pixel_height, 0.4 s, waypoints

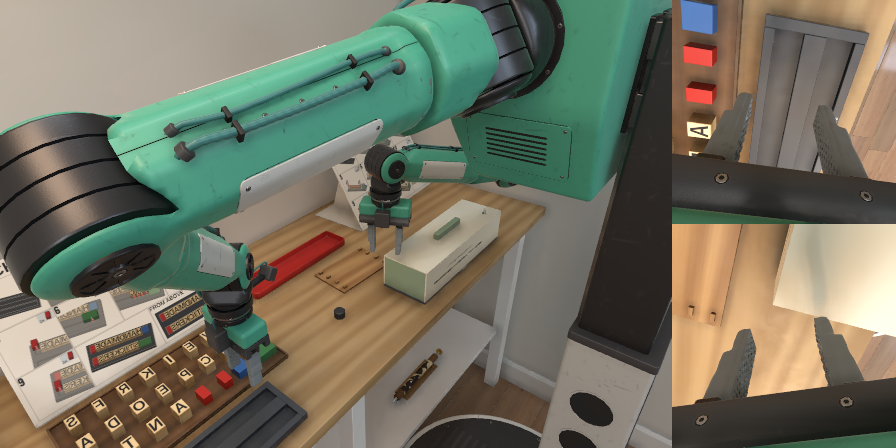R 89 567 888, 0 100 0, 96 0 -28, 48. L -182 579 544, 1 100 0, 74 -1 -68, 50. Base. Camera 694, -2 49 87, 100 5 0

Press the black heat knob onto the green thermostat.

R336288076499553501500 L243368115 B500500500
